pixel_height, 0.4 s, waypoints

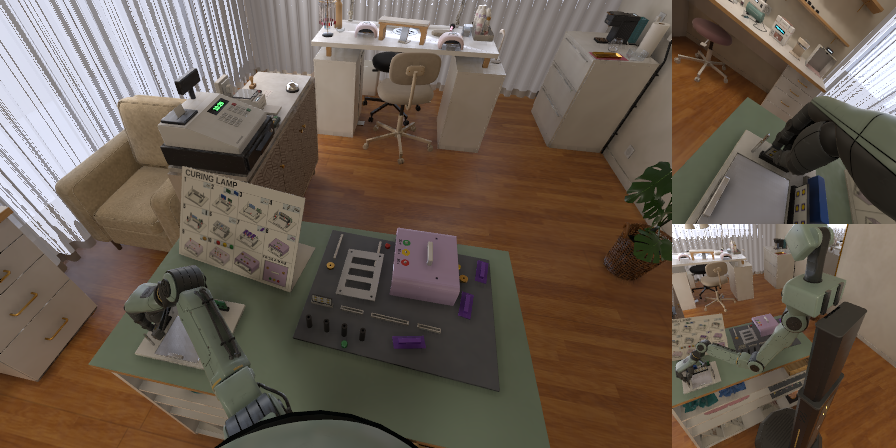R -480 805 413, -13 99 2, -96 -13 25, 0, tips 20 46 148, 31 63 151, 8 65 149, -14 52 67. Base. Camera 867, 0 72 70, 100 0 0

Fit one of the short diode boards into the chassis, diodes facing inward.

R155323057t503515495i497490496m499493496r500500500 B500500500
